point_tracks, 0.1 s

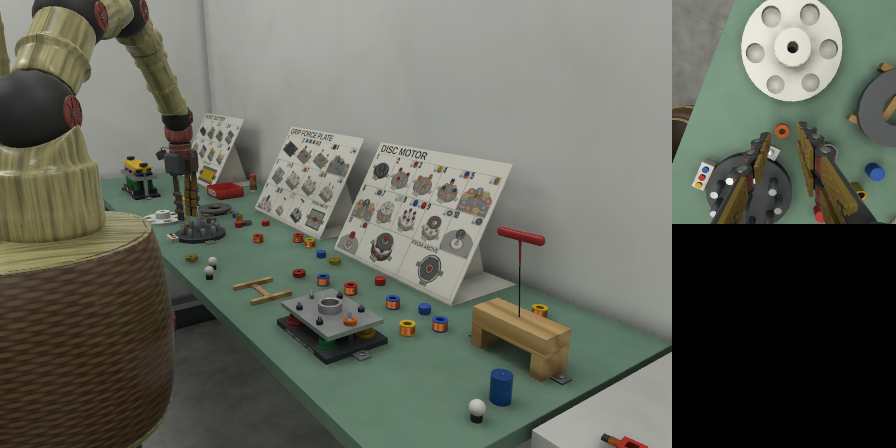R -446 -37 1601, 1 96 28, 46 -26 85, 35. Base. Camera 449, -1 -96 -28
0: (181.7, 170.9, 1.567)
1: (179.0, 212.8, 1.577)
2: (191.8, 208.4, 1.624)
base: (0.000, 0.000, 0.000)

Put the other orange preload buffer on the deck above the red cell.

0: (181.2, 174.4, 1.569)
1: (178.4, 216.2, 1.579)
2: (191.3, 211.7, 1.626)
